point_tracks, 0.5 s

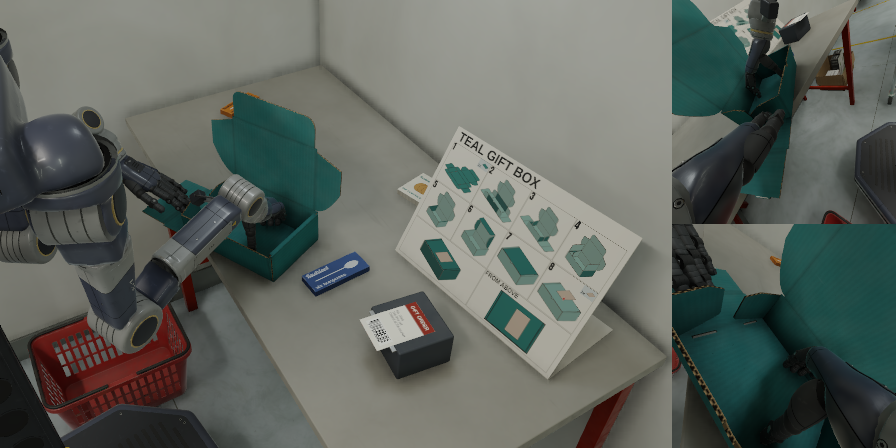R -169 27 1426, 1 74 67, 18 -66 73, 91, tips 15 -7 124, 21 98 125, 4 98 124, -13 100 122, -28 100 105. L -433 -22 1472, 0 83 56, -99 -7 10, 29, tips 56 -104 74, 27 -143 96, 3 -152 104, -17 -143 100, -39 -123 86. Base. Camera 1774, 0 -75 -66
0: (253.4, 193.4, 1.346)
1: (251.6, 252.6, 1.386)
2: (265.1, 218.9, 1.467)
3: (0.015, -0.007, 0.124)
4: (0.021, 0.098, 0.125)
5: (0.004, 0.098, 0.124)
6: (-0.013, 0.100, 0.122)
7: (-0.028, 0.100, 0.105)
10: (136.9, 167.3, 1.405)
11: (135.4, 212.5, 1.475)
12: (156.1, 214.0, 1.470)
13: (0.056, -0.104, 0.074)
14: (0.027, -0.143, 0.096)
15: (0.003, -0.152, 0.104)
16: (-0.017, -0.143, 0.100)
17: (-0.039, -0.123, 0.086)
base: (0.000, 0.000, 0.000)

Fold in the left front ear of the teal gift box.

0: (254.2, 199.3, 1.354)
1: (252.1, 257.8, 1.393)
2: (265.1, 225.5, 1.472)
3: (0.015, -0.004, 0.125)
5: (0.004, 0.098, 0.125)
6: (-0.013, 0.099, 0.121)
7: (-0.028, 0.099, 0.105)
10: (155.0, 162.2, 1.400)
11: (147.2, 207.4, 1.466)
12: (167.3, 211.4, 1.460)
13: (0.056, -0.104, 0.075)
15: (0.004, -0.152, 0.103)
16: (-0.017, -0.146, 0.098)
17: (-0.040, -0.122, 0.085)
